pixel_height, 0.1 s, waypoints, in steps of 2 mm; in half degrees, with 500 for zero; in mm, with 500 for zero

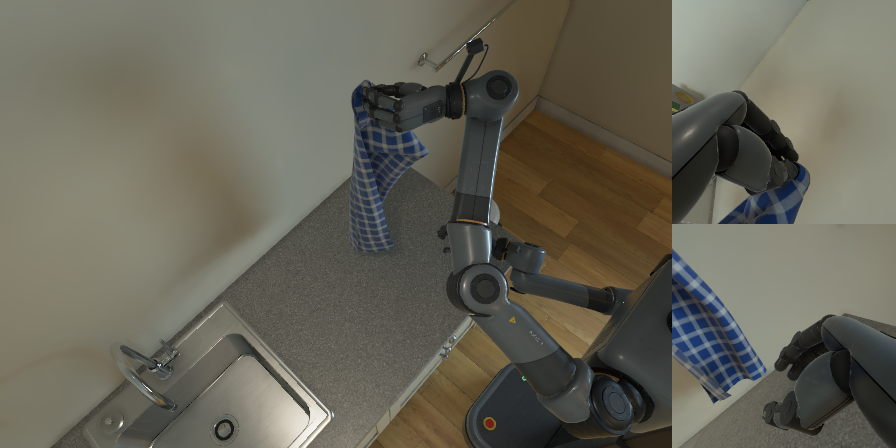R 184 1181 620, -97 20 -16, -18 -6 98, 36, tips 17 20 124, 26 73 125, 6 73 125, -15 73 121. L -3 622 640, -83 13 54, 55 15 82, 0, tips 15 -39 123, 24 -52 125, 6 -50 125, -13 -47 121. Camera 2276, -9 86 50, 99 11 0

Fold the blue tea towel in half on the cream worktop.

R442241547493507506501t500500500i500500500m500501500r500500500 L371091826502499503501t506467483i498519490m500512493r500499500
